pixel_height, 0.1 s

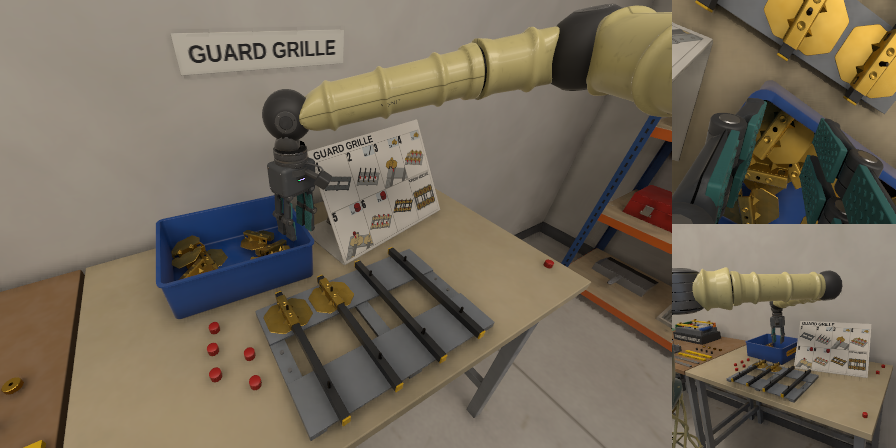R -82 392 543, 0 100 -2, -71 -1 -71, 39. Base. Camera 555, 1 58 81, 100 -1 0

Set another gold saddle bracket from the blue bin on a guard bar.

R284215163500492500500 B500500500
